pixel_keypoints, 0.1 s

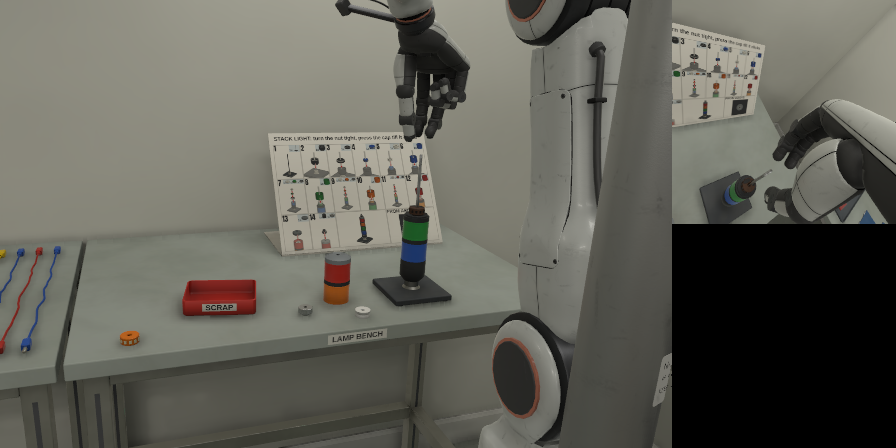R 149 -175 1083, -3 96 29, 56 -22 80, 38, tips 21 37 177, 34 96 178, 9 96 178, -14 57 94, -30 55 85. Camera 461, 4 -96 -28

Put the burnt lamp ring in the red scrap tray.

R589267516579368520591364515t500499500i500500500r500500499l500500499
